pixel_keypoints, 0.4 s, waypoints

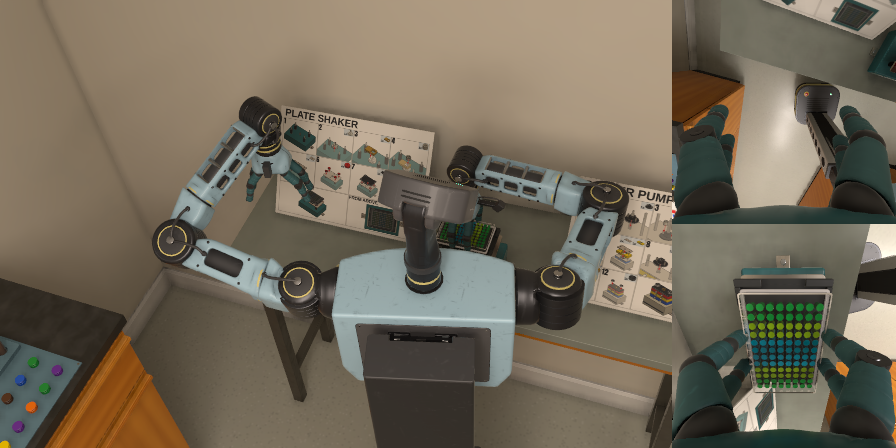R 311 16 1945, 12 65 75, -37 73 -58, 76, tips 19 -45 131, 19 47 131, -19 47 131, -19 -45 131. L -127 -74 1819, 12 66 75, 98 1 -18, 112, tips 19 66 131, 19 -66 131, -19 -66 131, -19 66 131. Base. Camera 1638, -12 -65 -75

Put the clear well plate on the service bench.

R628451500633484497624520502t500509500i500486500m500486500r500513500 L433392500471450500415449500 B500500500
